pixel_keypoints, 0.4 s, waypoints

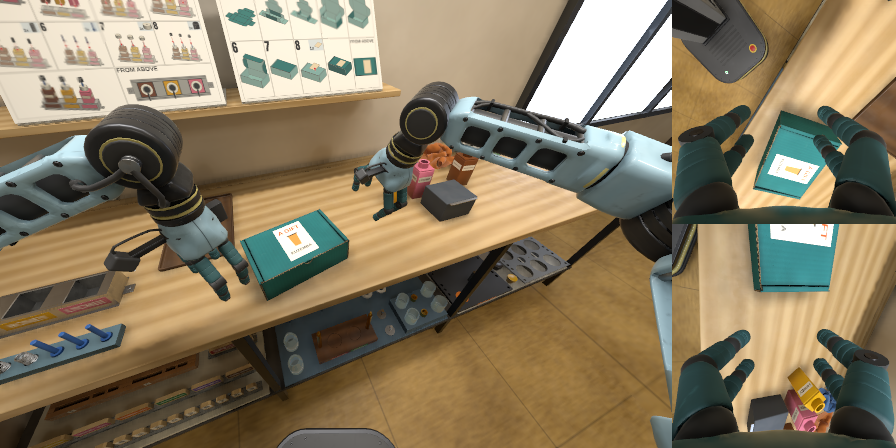R 84 -60 515, -23 46 86, -52 -81 29, 69, tips 19 -43 131, 19 42 131, -19 42 131, -19 -43 131. L -200 82 381, 0 73 69, -80 -41 43, 69, tips 18 43 131, 19 -43 131, -19 -43 131, -19 43 131. Base. Head 0 43. Camera 495, 0 -73 -68

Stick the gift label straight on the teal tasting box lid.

done
